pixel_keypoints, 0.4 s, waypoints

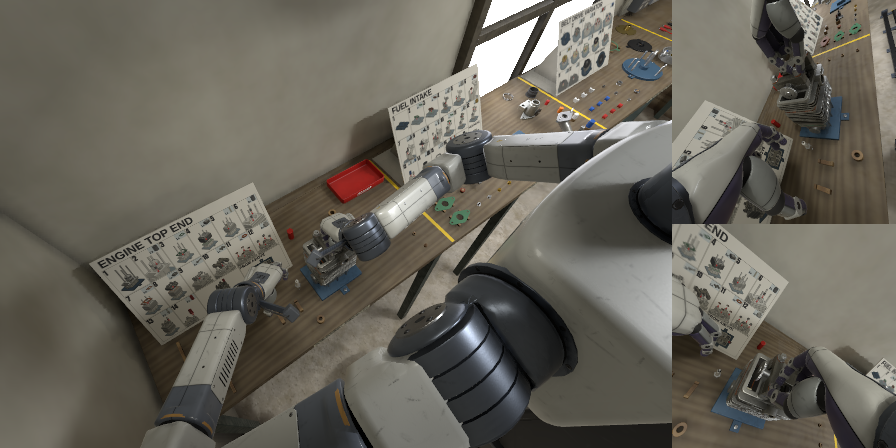R -5 58 823, 1 54 84, -48 -74 48, 0, tips 26 39 124, 22 62 125, 7 44 74, -10 40 66, -21 39 60. L -149 172 817, 0 54 84, -22 82 -53, 81, tips 15 2 124, 24 -95 125, 6 -95 125, -10 -40 66, -22 -39 59. Base. Camera 950, 0 -54 -84

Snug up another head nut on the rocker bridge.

R495492501498536502495527502t504526487i498484494m500500500r500500499l500500500 L431571501432633499446573503t500500500m500500500r500500499l501501500 B500500500
